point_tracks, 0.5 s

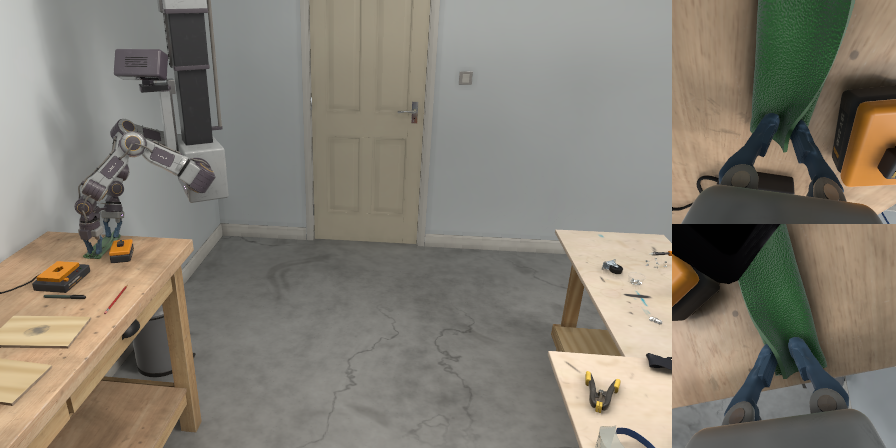R -872 40 2161, -5 100 5, -99 -6 14, 12. L -887 95 2036, 0 92 40, 99 6 -14, 12. Base. Camera 1080, -1 -92 -40
0: (112.3, 202.5, 2.155)
1: (115.1, 233.5, 2.159)
2: (107.6, 233.0, 2.164)
10: (87.8, 218.9, 1.988)
11: (97.7, 249.2, 2.034)
12: (89.6, 248.7, 2.039)
base: (0.000, 0.000, 0.000)

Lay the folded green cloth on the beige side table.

0: (113.1, 196.3, 2.144)
1: (118.3, 227.6, 2.146)
2: (106.0, 226.8, 2.154)
10: (88.2, 212.5, 1.977)
11: (100.8, 243.2, 2.022)
12: (87.4, 242.4, 2.029)
